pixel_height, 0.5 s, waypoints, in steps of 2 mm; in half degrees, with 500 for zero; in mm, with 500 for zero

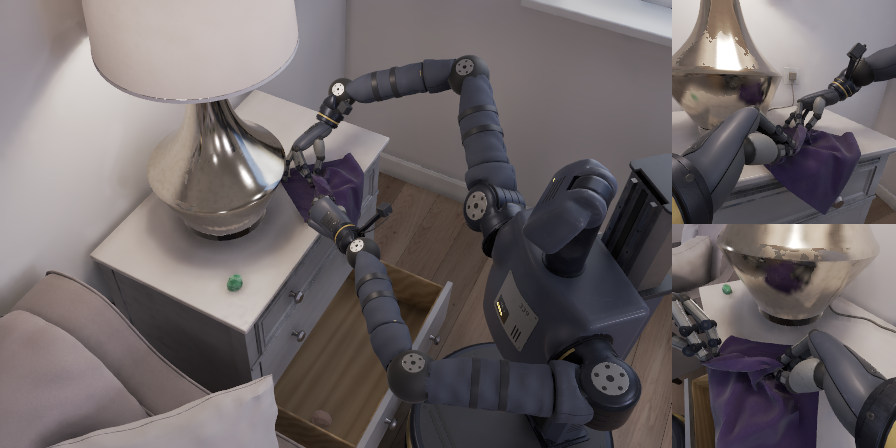R -50 1247 1253, 12 83 -54, -97 -1 -22, 0, tips 18 44 123, 26 53 127, 5 44 123, -8 112 121, -24 62 108. L -5 1221 1139, 2 60 80, 80 47 -37, 0, tips 14 -42 126, 25 -48 125, 6 -52 128, -10 -43 56, -22 -42 51. Camera 2007, 1 75 66, 100 -1 0

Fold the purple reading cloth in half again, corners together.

R309180375500517496500t501528485i492480491m499490493r491501498l495497502 L328203392500500500500t506462481i492517491m498522487r499501500l501501500
